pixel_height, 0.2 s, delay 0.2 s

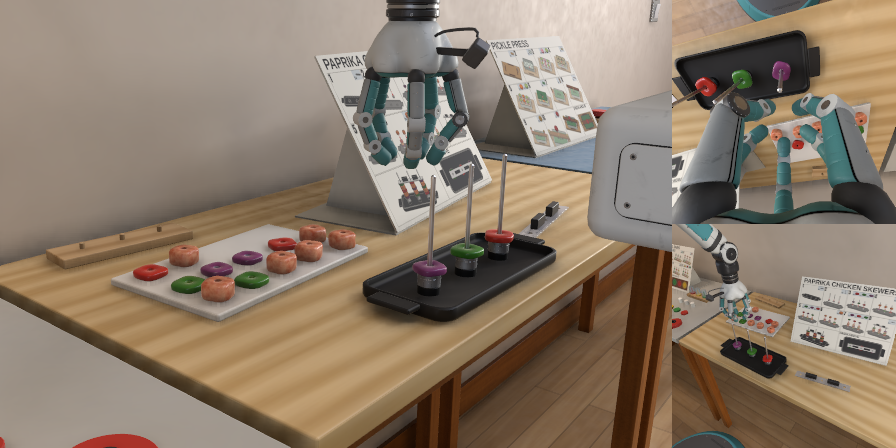R 85 160 838, 0 100 0, -96 0 27, 43, tips 0 -30 147, 28 -9 147, 17 24 147, -18 24 147, -28 -9 147. Base. Camera 334, 0 29 96, 100 0 0

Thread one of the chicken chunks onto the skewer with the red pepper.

R348186117500491500499t500500500i500500500m500500500r500500500l500500500 B500500500
